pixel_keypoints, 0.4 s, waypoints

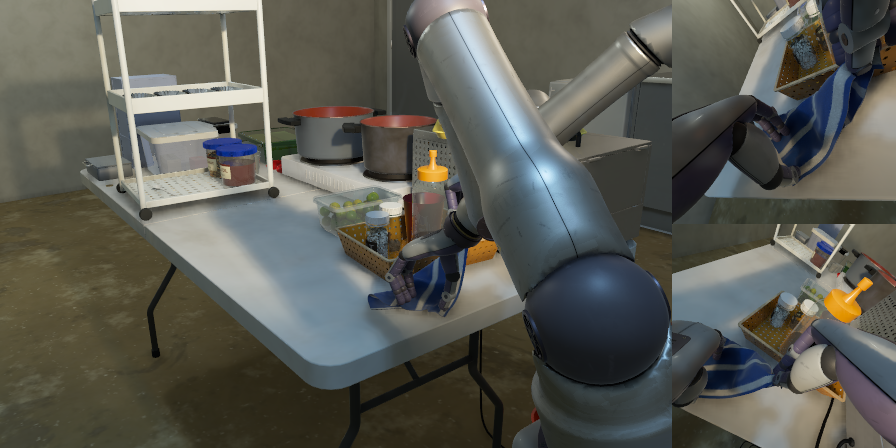R 239 17 1093, -4 98 18, -57 -17 80, 0, tips 17 42 138, 23 55 138, 5 53 138, -12 53 134. L 161 131 1034, 1 94 34, 82 19 -54, 50, tips 16 -18 136, 26 -85 137, 5 -84 138, -15 -85 134. Camera 481, -3 -95 -32

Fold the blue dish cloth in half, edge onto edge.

R629417500t503530487i498482492m500491495r499501500 L591521504605621505572606502t502499501i500499500m500500500r500500500
